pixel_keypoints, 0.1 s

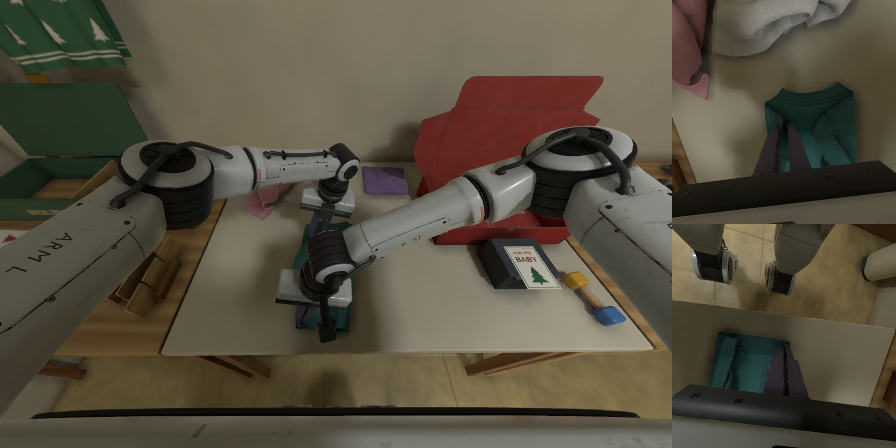R -78 208 511, -27 62 74, -96 -18 -20, 4. L -60 30 661, -28 62 74, 96 19 21, 14. Base. Head 0 50. Camera 550, 0 -64 -77

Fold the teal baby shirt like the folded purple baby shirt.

R475603500473635503457632497 L489473500485515501472512499 B500500500 E500500
